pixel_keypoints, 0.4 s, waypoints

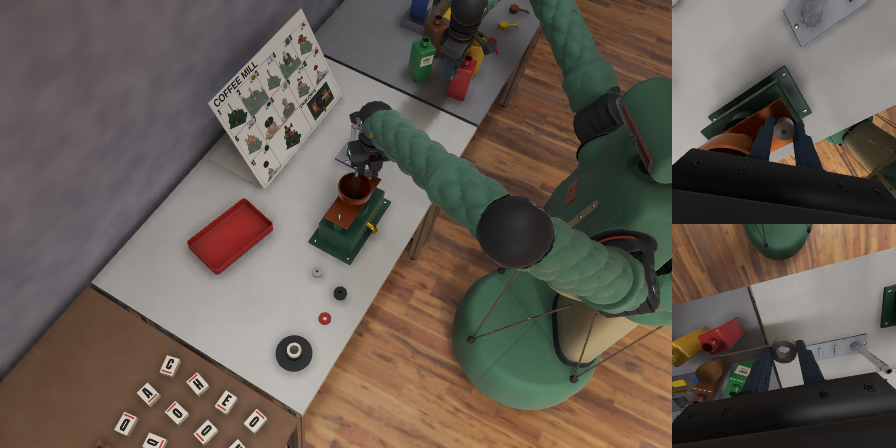R 308 -411 1586, -4 51 86, -51 73 -46, 34. L 83 -129 1522, -4 51 86, 97 -19 16, 26. Camera 1384, 4 -51 -86

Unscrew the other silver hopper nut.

R623218500615266495612273505 L535381501542422501519427500
